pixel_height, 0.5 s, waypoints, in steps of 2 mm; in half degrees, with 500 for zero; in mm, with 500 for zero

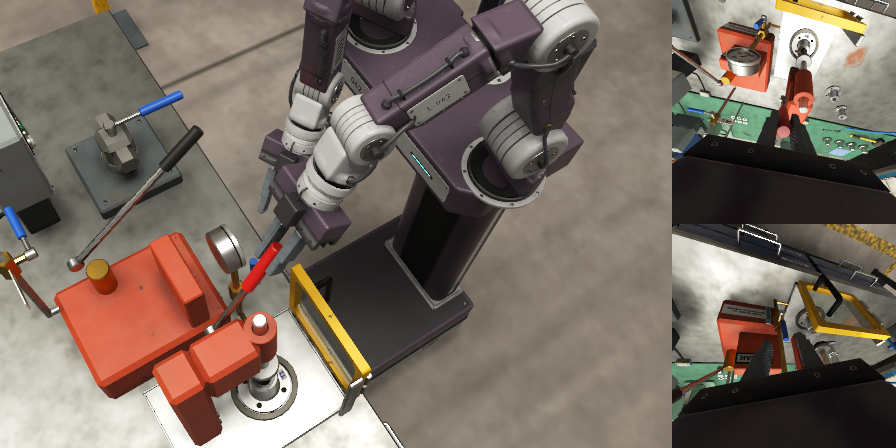R -26 1132 599, -26 84 -48, 88 0 -47, 40. L -26 917 408, -43 86 -28, 55 0 -84, 20. Camera 2280, 7 89 45, 100 -7 0

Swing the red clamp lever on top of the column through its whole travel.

R275211574 L315258631515500478480
